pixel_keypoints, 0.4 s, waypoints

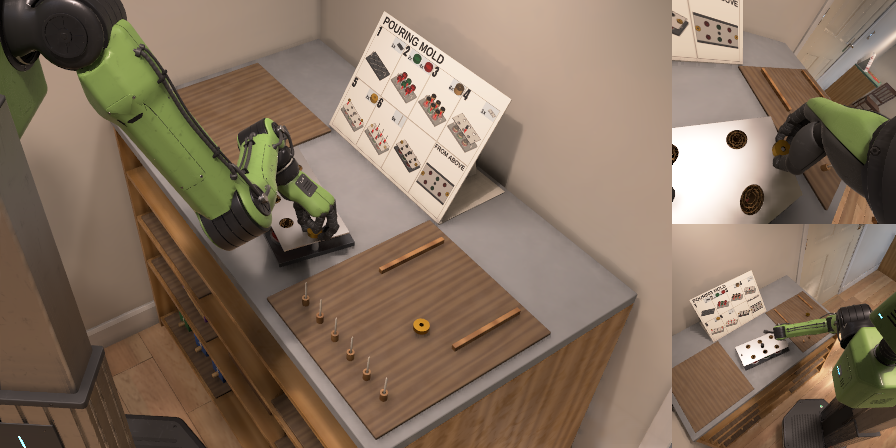R -42 10 1507, -3 72 70, 91 30 -28, 21, tips 14 28 125, 25 63 125, 6 65 125, -10 41 58. Base. Camera 1120, 1 -72 -69

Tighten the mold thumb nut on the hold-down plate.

R481438500467503498491509503t500496500i500504500m500503500r500500502 B500500500
